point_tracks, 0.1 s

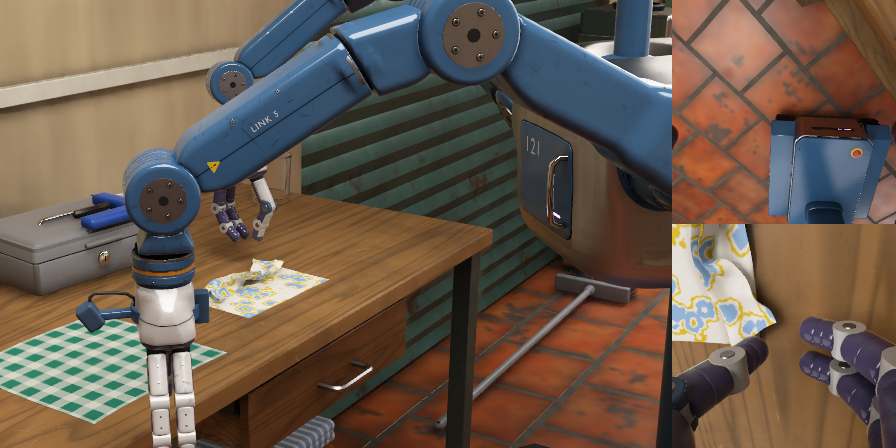R -140 11 1702, 10 97 21, -83 -4 56, 18, tips 0 -18 145, 12 17 146, -12 17 146. L -166 193 1066, -1 96 29, -22 -29 93, 126, tips 0 75 145, 12 -74 147, -12 -74 147. Camera 567, 1 -96 -29
0: (237.7, 155.4, 1.676)
1: (256.4, 230.3, 1.691)
2: (237.7, 229.3, 1.713)
3: (0.000, -0.018, 0.145)
4: (0.012, 0.017, 0.146)
5: (-0.012, 0.017, 0.146)
10: (163.9, 304.5, 1.031)
11: (162.7, 385.9, 1.134)
12: (173.9, 452.8, 0.998)
13: (0.000, 0.075, 0.145)
14: (0.012, -0.074, 0.147)
15: (-0.012, -0.074, 0.147)

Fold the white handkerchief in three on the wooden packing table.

0: (236.9, 156.5, 1.678)
1: (256.3, 231.1, 1.692)
2: (237.7, 230.4, 1.714)
10: (163.9, 304.3, 1.031)
11: (162.5, 385.7, 1.134)
12: (173.6, 452.7, 0.998)
